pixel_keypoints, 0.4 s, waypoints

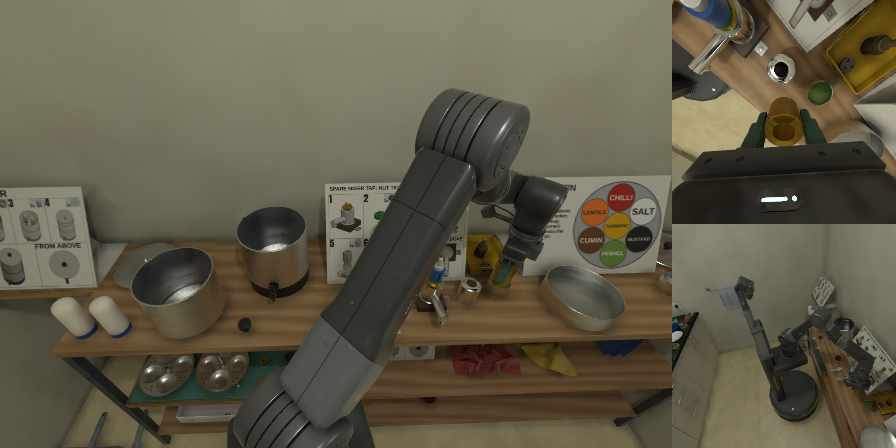R 422 118 778, 1 76 65, 61 -52 60, 46. Base. Camera 1531, 0 -76 -65

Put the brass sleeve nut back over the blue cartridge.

R652484471641554471632530476 B500500500
